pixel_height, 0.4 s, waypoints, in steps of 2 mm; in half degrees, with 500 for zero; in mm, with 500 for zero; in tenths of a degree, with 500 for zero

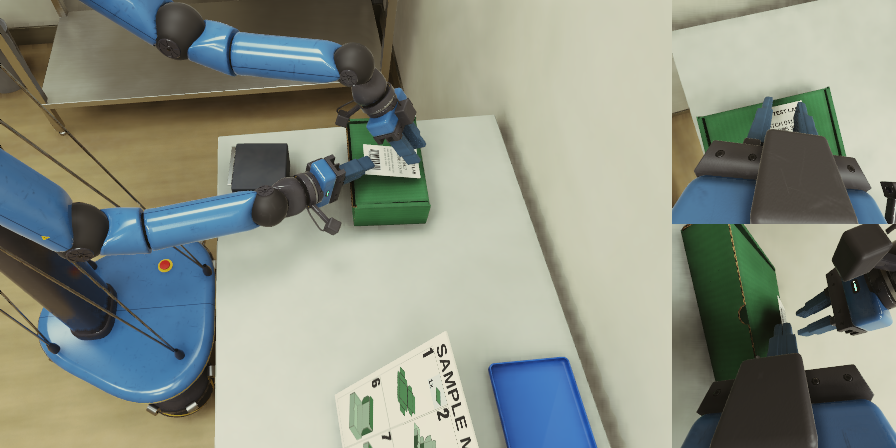R 62 847 650, 83 14 54, 17 -99 0, 0. L 159 824 669, 57 80 -20, -34 0 -94, 32. Base. Camera 1827, 0 86 52, 100 0 0

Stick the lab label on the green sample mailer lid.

R364166486500500498500 L412155492500500500500 B500500500
